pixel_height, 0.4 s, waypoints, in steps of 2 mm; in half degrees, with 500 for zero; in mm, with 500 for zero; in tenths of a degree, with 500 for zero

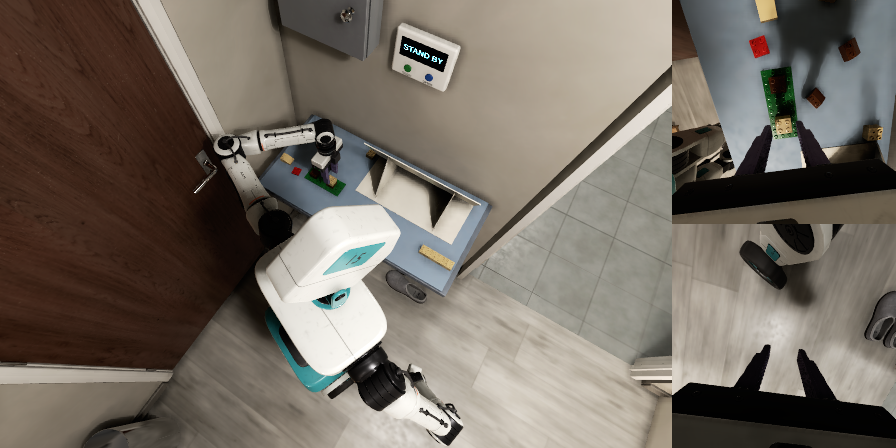R 258 1688 -13, 0 100 0, 42 0 91, 50. L -47 1184 714, 5 100 -3, 55 0 84, 45. Base. Camera 2128, -2 92 40, 100 2 0

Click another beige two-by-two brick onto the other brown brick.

L323159475500450498500 B500500500
